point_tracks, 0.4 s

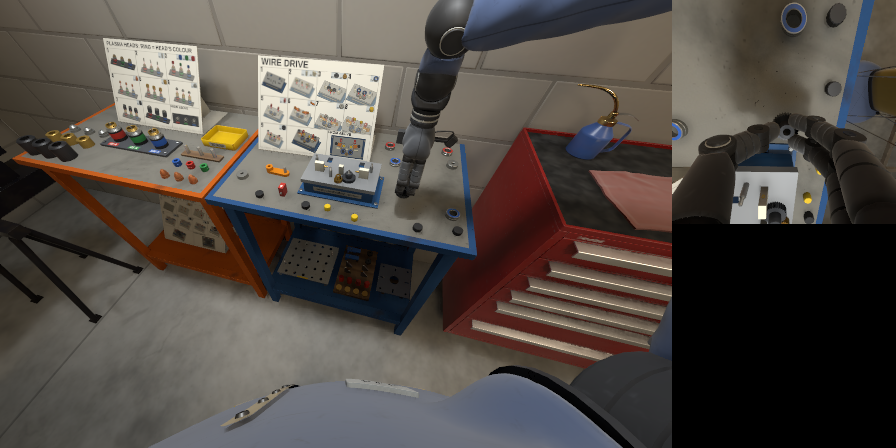R 194 -109 677, -1 67 74, -26 71 -65, 10, tips 0 -17 176, 15 15 178, -15 16 178. Base. Camera 535, 0 -63 -77
0: (415.6, 144.6, 0.588)
1: (404.8, 180.5, 0.687)
2: (404.1, 187.0, 0.668)
3: (0.000, -0.017, 0.176)
4: (0.015, 0.015, 0.178)
5: (-0.015, 0.016, 0.178)
base: (0.000, 0.000, 0.000)

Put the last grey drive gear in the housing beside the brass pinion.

0: (414.6, 143.1, 0.587)
1: (403.9, 180.4, 0.682)
2: (403.3, 184.8, 0.669)
3: (0.000, -0.008, 0.173)
4: (0.015, 0.009, 0.176)
5: (-0.015, 0.009, 0.176)
